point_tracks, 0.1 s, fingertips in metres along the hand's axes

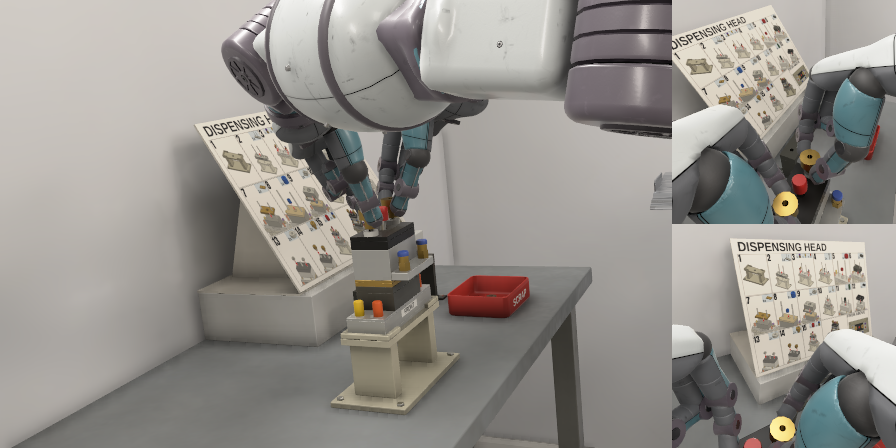R 73 -33 1063, -28 96 7, -27 -15 95, 11, tips 20 36 153, 23 78 154, 9 56 79. L 35 -18 1003, 49 83 27, 28 15 -95, 10, tips 21 -37 152, 23 -79 155, 9 -56 79. Camera 404, -11 -98 -18
0: (419.7, 106.0, 1.054)
1: (396.3, 198.6, 1.048)
2: (388.2, 195.6, 1.078)
3 thumb: (0.020, 0.036, 0.153)
4 index: (0.023, 0.078, 0.154)
5 middle: (0.009, 0.056, 0.079)
10: (314.3, 122.4, 0.970)
11: (368.2, 209.8, 0.989)
12: (360.5, 206.5, 1.017)
13 thumb: (0.021, -0.037, 0.152)
14 index: (0.023, -0.079, 0.155)
15 middle: (0.009, -0.056, 0.079)

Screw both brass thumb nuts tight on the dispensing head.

0: (414.1, 105.9, 1.064)
1: (397.7, 198.3, 1.050)
2: (384.5, 196.1, 1.078)
3 thumb: (0.020, 0.035, 0.153)
4 index: (0.023, 0.079, 0.154)
10: (317.9, 122.6, 0.958)
11: (371.1, 209.6, 0.988)
12: (358.1, 207.1, 1.014)
14 index: (0.023, -0.079, 0.154)
15 middle: (0.009, -0.056, 0.080)
